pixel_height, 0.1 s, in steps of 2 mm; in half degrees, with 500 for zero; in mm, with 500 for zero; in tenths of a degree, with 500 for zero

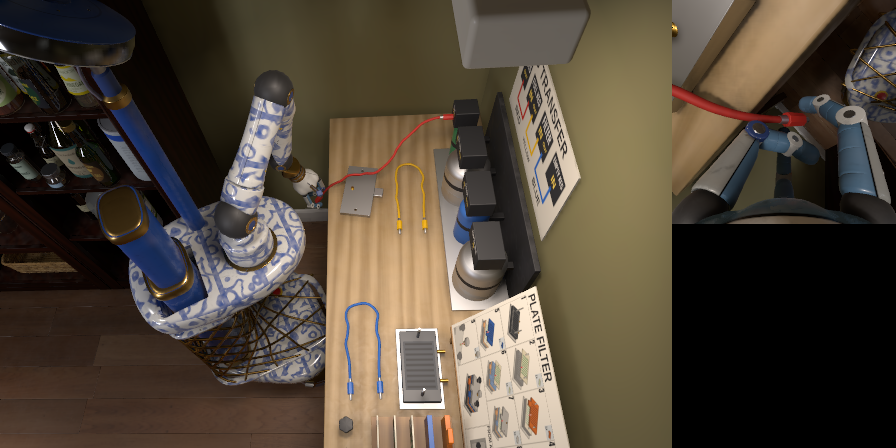R -157 1423 941, 40 91 4, -90 40 -19, 41, tips 0 28 102, 25 14 146, -25 14 146. Base. Camera 2154, -6 86 50, 100 7 0

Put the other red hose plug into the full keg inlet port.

R320195366500500500493t500500500i493496501m507496500 B500500500
